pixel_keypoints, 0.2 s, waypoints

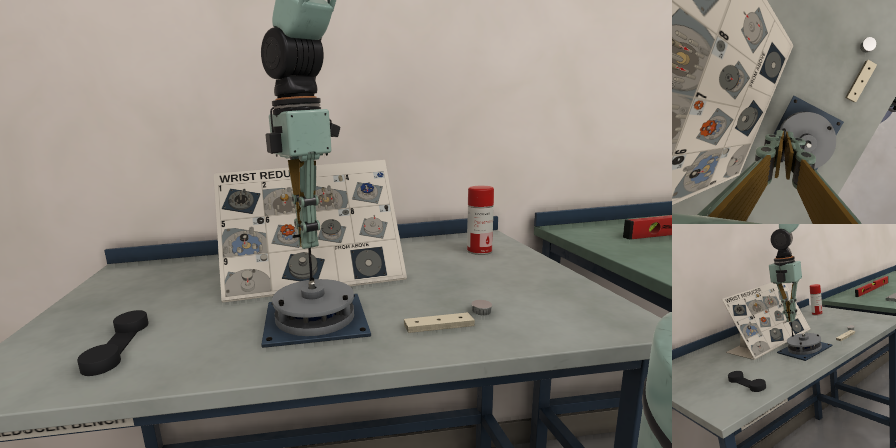R -56 24 809, 7 97 25, 42 20 -89, 4. Base. Camera 367, -6 -97 -25

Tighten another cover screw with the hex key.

R466429501470516497473519504 B500500500
